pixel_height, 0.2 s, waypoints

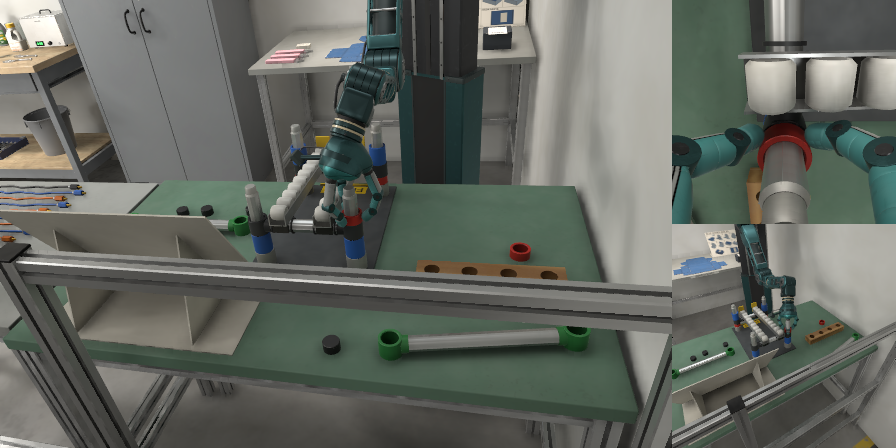R -30 524 845, 0 100 1, 69 -1 72, 37, tips 0 -26 153, 23 13 153, -24 14 153. Base. Camera 664, -6 54 84, 99 11 0

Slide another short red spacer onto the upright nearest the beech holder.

R349202163500500500503t500498500i501501500m498501500 B500500500
